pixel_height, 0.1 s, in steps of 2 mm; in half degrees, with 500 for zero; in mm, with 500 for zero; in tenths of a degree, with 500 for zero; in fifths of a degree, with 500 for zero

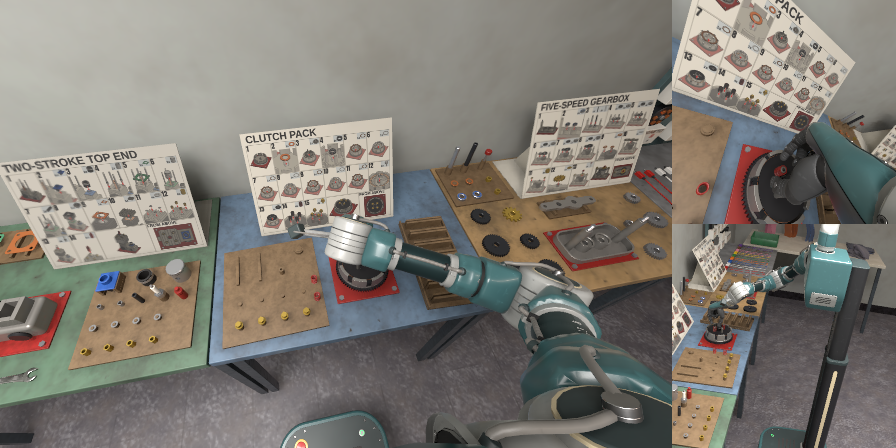R 24 605 383, -1 100 2, 18 -2 98, 14, tips 15 26 125, 15 67 126, 6 44 74, -10 40 66, -21 39 60. Base. Head -11 53. Camera 1528, 0 80 60, 100 0 0

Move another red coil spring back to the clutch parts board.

R352243461499530500499t500500500i500499500m500500500r500500500l500500500 B500500500
